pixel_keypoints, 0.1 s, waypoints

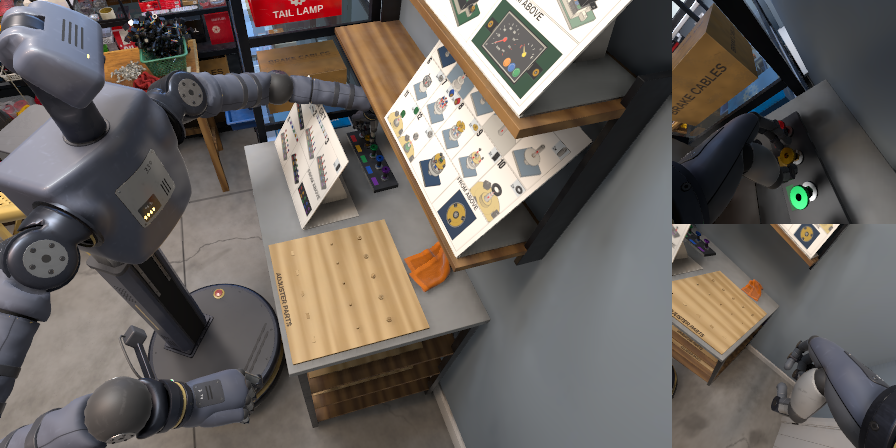R -172 295 689, 1 58 81, 93 -31 22, 11, tips 17 28 107, 17 66 108, 6 43 74, -10 40 66, -21 39 60. L 118 -317 1476, 7 68 73, 38 66 -65, 30, tips 15 -25 125, 24 -69 125, 6 -69 126, -10 -40 66, -22 -39 59. Base. Camera 1082, -1 -58 -81

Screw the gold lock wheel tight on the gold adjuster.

R380730501387766500409753502t500500500i500500500m500500499r500500500l500500499 L531324501534372503529364498t499500500i500500500m500500500r500499499l500500499 B500500500
